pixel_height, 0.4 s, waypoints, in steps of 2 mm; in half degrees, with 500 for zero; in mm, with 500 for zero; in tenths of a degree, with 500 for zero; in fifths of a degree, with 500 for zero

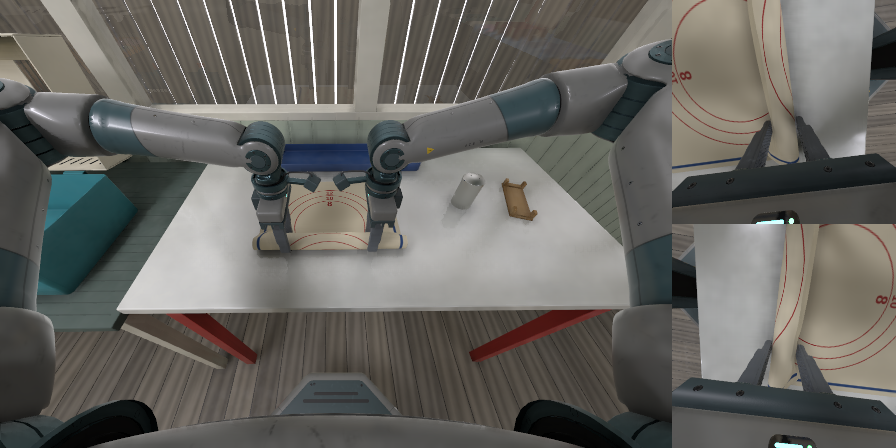R 92 464 354, 0 100 0, -1 0 100, 46. L -128 464 350, -1 100 0, 2 0 -100, 45. Base. Head 0 49. Camera 1334, 0 75 66, 100 0 0

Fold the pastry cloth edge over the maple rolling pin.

R370239431500500500500 L286241431500500500499
